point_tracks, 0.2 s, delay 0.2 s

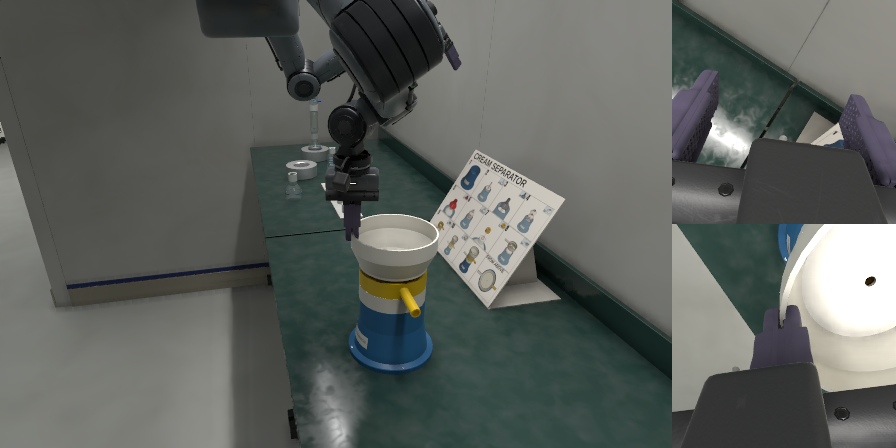R 31 16 893, 1 91 41, 100 1 -6, 2. L 318 -478 1398, 56 53 64, 58 31 -75, 94. Base. Camera 642, -2 -91 -41
0: (351.4, 170.9, 0.844)
1: (345.6, 231.3, 0.894)
2: (357.1, 231.4, 0.893)
10: (424.3, 30.2, 1.321)
11: (456.7, 63.1, 1.355)
12: (427.9, 61.1, 1.441)
base: (0.000, 0.000, 0.000)

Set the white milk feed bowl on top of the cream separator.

0: (351.0, 172.3, 0.845)
1: (345.9, 232.5, 0.895)
2: (356.4, 232.6, 0.894)
10: (424.3, 30.1, 1.321)
11: (456.7, 63.1, 1.355)
12: (427.9, 61.1, 1.441)
